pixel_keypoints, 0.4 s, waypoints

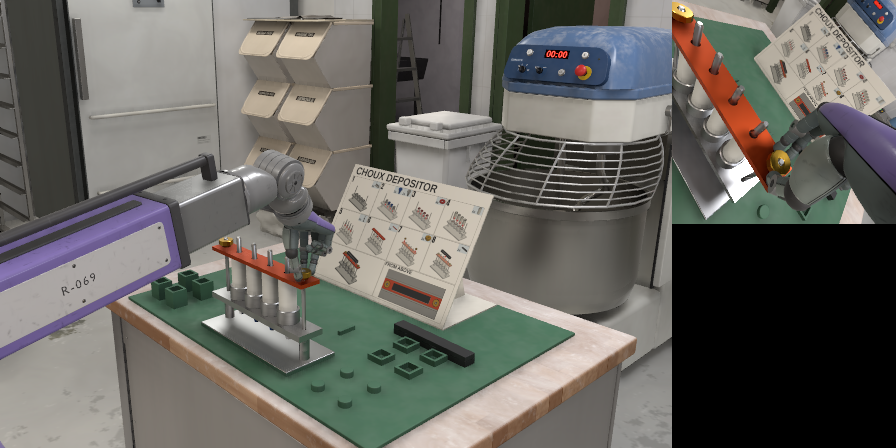R -60 84 1255, 0 96 29, 40 -26 88, 22, tips 15 30 121, 24 67 123, 6 67 122, -8 28 65, -17 31 57. Base. Camera 1550, 0 -95 -30

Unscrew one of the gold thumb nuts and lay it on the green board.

R466472499469571505464563496t500504499i500498500m500498500r500500499l500500500 B500500500
